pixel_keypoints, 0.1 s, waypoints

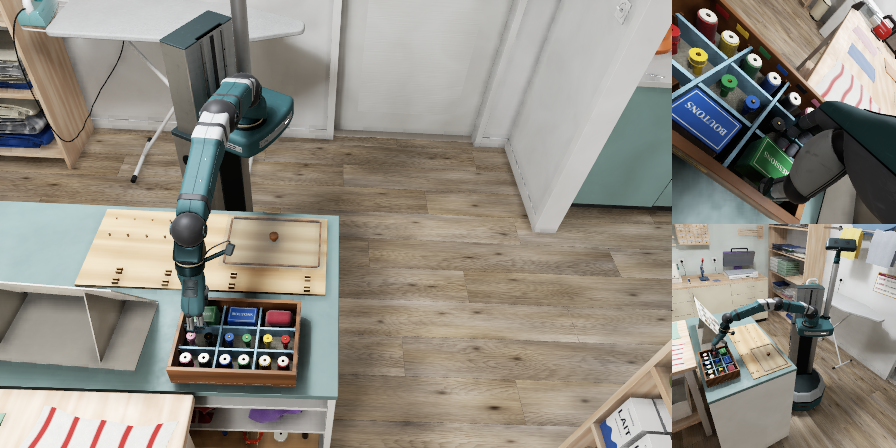R -323 217 1235, -5 52 85, -5 85 -52, 41, tips 15 17 124, 21 73 125, 4 74 125. Base. Camera 1133, 6 -68 -73

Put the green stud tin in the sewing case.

R357601500369613502364652499t500499500i500502500m500500500 B500500500
